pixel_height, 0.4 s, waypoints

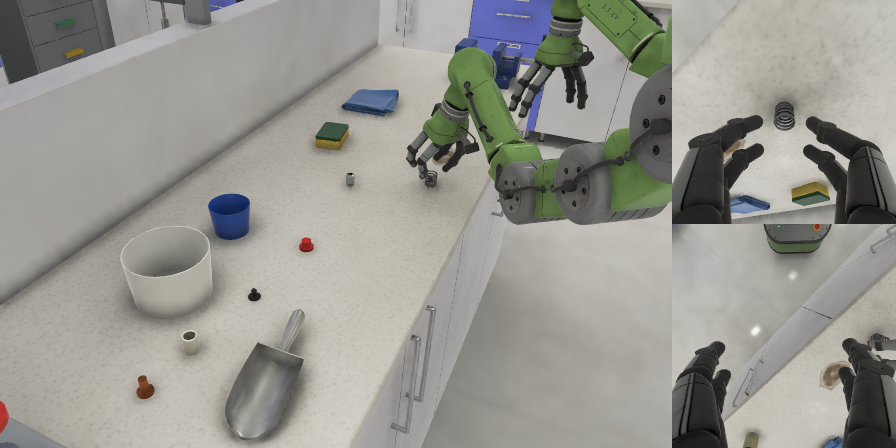R 459 456 1145, 0 100 0, -94 0 -33, 126, tips 18 -74 147, 18 74 147, -18 74 147, -18 -74 147. L 215 582 1105, -17 94 29, -87 0 -50, 47, tips 18 32 147, 18 -31 147, -18 -32 146, -18 31 146. Camera 630, 0 56 83, 100 -1 0

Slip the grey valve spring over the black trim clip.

R547103174 L426169030501500500501t500500500i500500500m500500500r500500500
